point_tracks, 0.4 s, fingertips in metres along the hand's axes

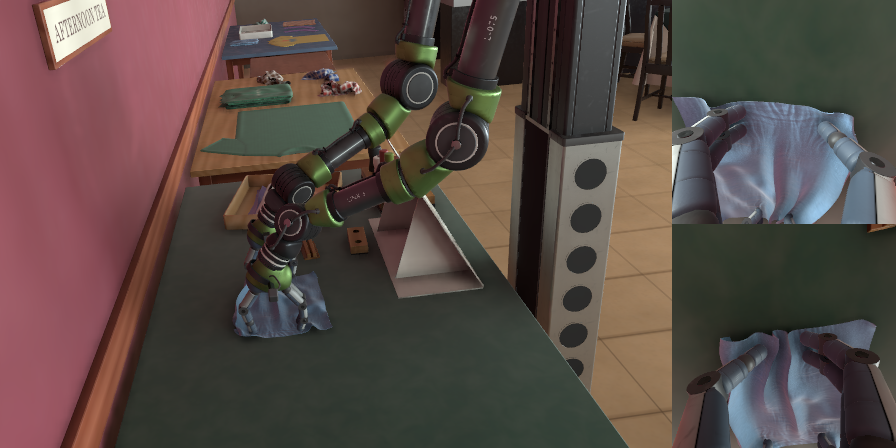R -145 125 1468, 8 90 43, 99 -12 7, 37, tips 0 -28 145, 12 26 146, -12 28 146. L -124 206 1293, 8 90 43, -99 12 -7, 79, tips 0 47 146, 12 -49 147, -12 -49 147. Base. Camera 743, -7 -90 -42
0: (266.0, 230.6, 1.417)
1: (260.4, 278.2, 1.466)
2: (284.8, 275.1, 1.470)
3 thumb: (0.000, -0.028, 0.145)
4 index: (0.012, 0.026, 0.146)
5 middle: (-0.012, 0.028, 0.146)
10: (267.6, 272.7, 1.241)
11: (250.5, 326.4, 1.289)
12: (298.8, 320.1, 1.296)
13 thumb: (0.000, 0.047, 0.146)
14 index: (0.012, -0.049, 0.147)
15 middle: (-0.012, -0.049, 0.147)
base: (0.000, 0.000, 0.000)

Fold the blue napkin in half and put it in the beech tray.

0: (266.1, 231.0, 1.419)
1: (259.4, 278.7, 1.468)
2: (286.0, 275.3, 1.472)
3 thumb: (0.000, -0.033, 0.146)
4 index: (0.012, 0.029, 0.147)
5 middle: (-0.012, 0.031, 0.147)
10: (267.9, 273.7, 1.241)
11: (252.6, 327.3, 1.289)
12: (297.4, 321.4, 1.296)
13 thumb: (0.000, 0.047, 0.145)
14 index: (0.012, -0.041, 0.147)
15 middle: (-0.012, -0.044, 0.146)
